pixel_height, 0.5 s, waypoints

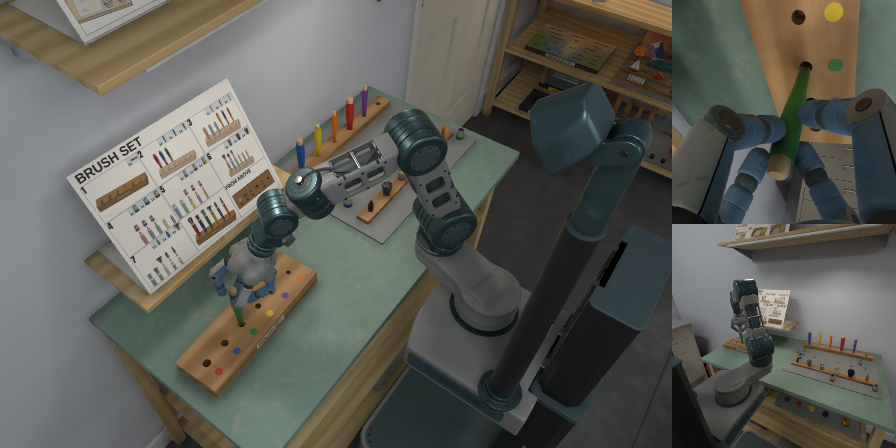R -218 1020 674, -41 91 -9, 3 -8 -100, 15, tips 0 -12 157, 30 0 157, 0 22 157, -31 0 157. Base. Camera 1184, 0 76 65, 100 0 0

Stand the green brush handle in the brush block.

R237293159500500500485t500508496i500500500m500487495r500500500
